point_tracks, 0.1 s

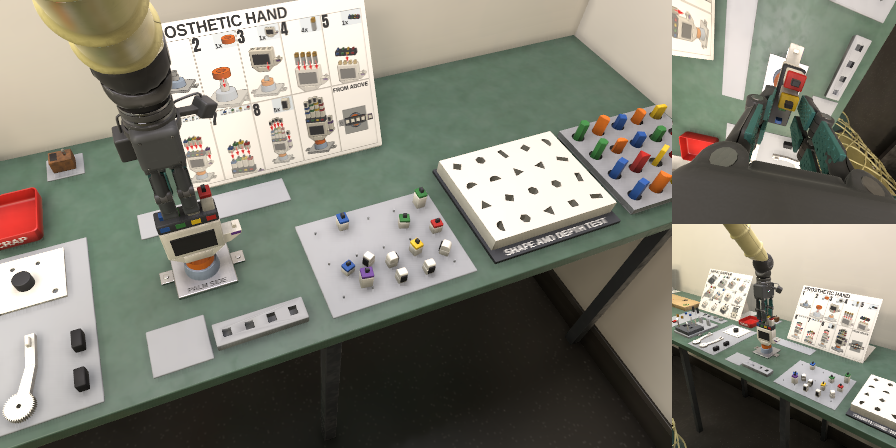R -229 -42 746, -2 62 78, 36 73 -58, 31. Base. Camera 751, 2 -62 -78
0: (153.8, 130.0, 0.653)
1: (171.9, 181.6, 0.761)
2: (178.4, 206.8, 0.731)
base: (0.000, 0.000, 0.000)

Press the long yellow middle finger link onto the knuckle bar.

0: (153.6, 128.3, 0.651)
1: (171.8, 180.3, 0.759)
2: (178.3, 205.4, 0.730)
